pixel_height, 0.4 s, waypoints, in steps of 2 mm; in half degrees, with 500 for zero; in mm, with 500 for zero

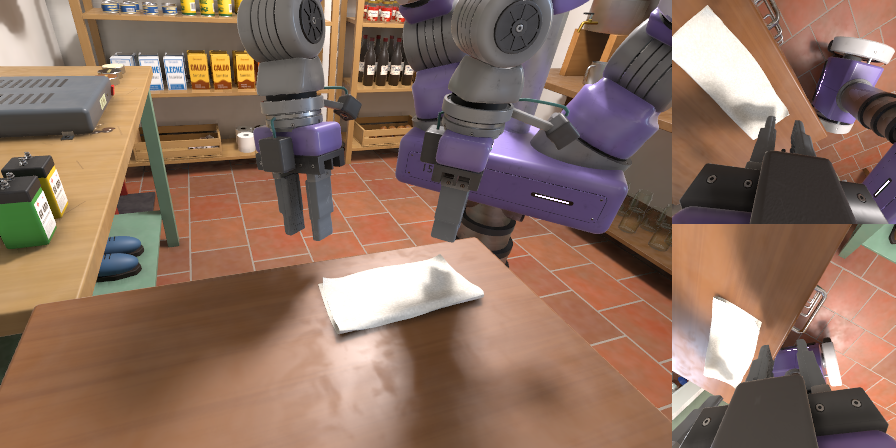R -19 265 405, 15 97 -21, -80 24 55, 34. L 154 253 405, 0 100 0, 42 0 91, 23. Camera 1137, 3 54 84, 100 -6 0

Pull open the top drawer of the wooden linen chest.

R292221425479519481503 L446222442
